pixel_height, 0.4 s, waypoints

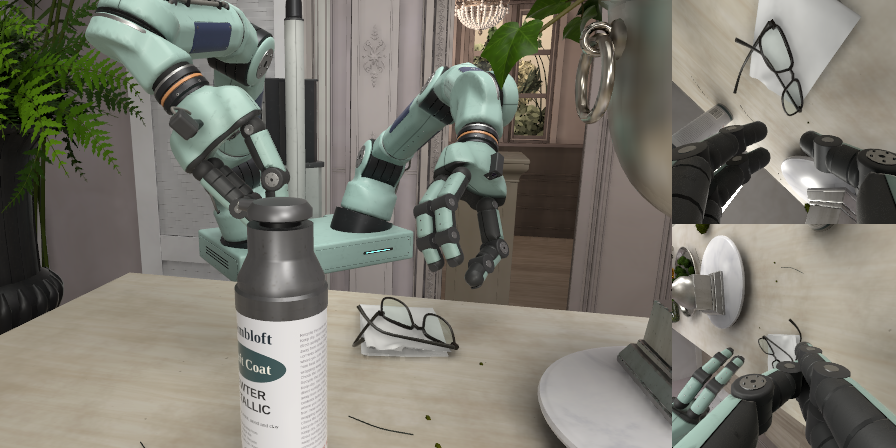R -56 130 608, 63 76 -12, -75 64 15, 0, tips 0 21 173, 15 21 191, -15 23 191. L 157 191 642, -23 71 -66, 76 56 34, 32, tips 0 28 176, 15 -26 178, -15 -26 179. Camera 294, 0 22 98, 100 0 0

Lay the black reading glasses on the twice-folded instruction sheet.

R287219164500500500500t500524479i500494499m500497499 L494227138500492500501t500500500i500500500m500500500
